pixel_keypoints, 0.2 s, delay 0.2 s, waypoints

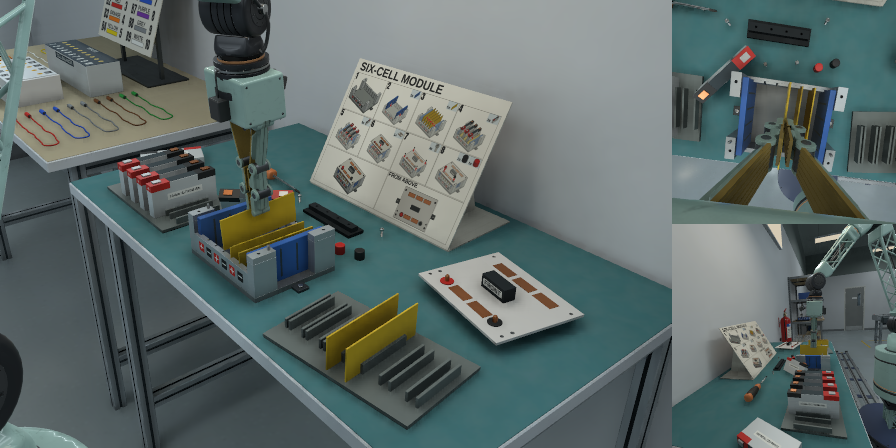R -140 -40 1250, 5 87 50, 63 36 -69, 2. Camera 668, 0 -89 -46

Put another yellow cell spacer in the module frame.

R414376501419466500423470503
